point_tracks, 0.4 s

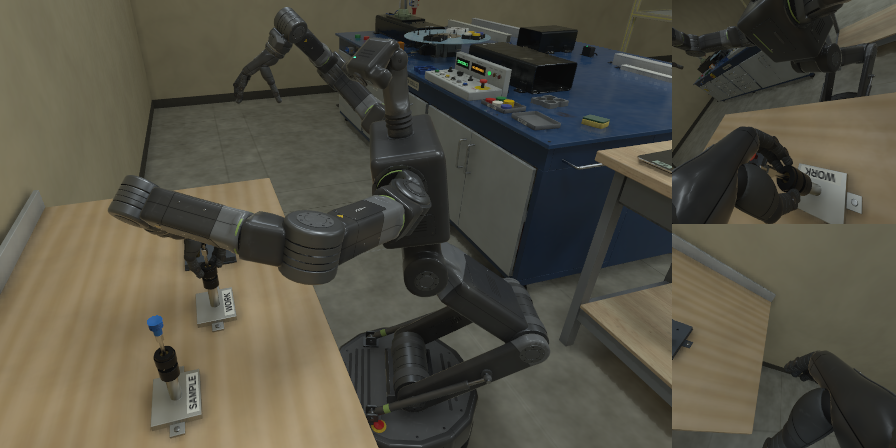R -225 -363 1324, 1 85 52, -100 -2 6, 96, tips 15 -12 123, 21 106 124, 4 106 125, -13 107 122, -28 104 102. L -261 86 928, 1 85 53, -52 45 -72, 28, tips 15 -25 124, 24 -68 125, 6 -68 124, -10 -42 56, -22 -41 51. Camera 1525, -1 -86 -52
0: (253.2, 54.7, 1.262)
1: (277.4, 98.0, 1.321)
2: (238.0, 97.9, 1.328)
3: (0.015, -0.012, 0.123)
4: (0.021, 0.106, 0.124)
5: (0.004, 0.106, 0.125)
6: (-0.013, 0.107, 0.122)
7: (-0.028, 0.104, 0.102)
10: (196.7, 214.4, 0.864)
11: (197.9, 271.4, 0.910)
12: (215.1, 259.1, 0.945)
13: (0.015, -0.025, 0.124)
14: (0.024, -0.068, 0.125)
15: (0.006, -0.068, 0.124)
16: (-0.010, -0.042, 0.056)
17: (-0.022, -0.041, 0.051)

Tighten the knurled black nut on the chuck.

0: (253.8, 54.4, 1.261)
1: (277.9, 97.7, 1.320)
2: (238.4, 97.6, 1.327)
10: (197.3, 214.6, 0.865)
11: (197.2, 272.6, 0.908)
12: (216.7, 258.7, 0.947)
13: (0.015, -0.023, 0.124)
14: (0.024, -0.072, 0.125)
15: (0.006, -0.072, 0.124)
16: (-0.011, -0.042, 0.056)
17: (-0.021, -0.041, 0.052)
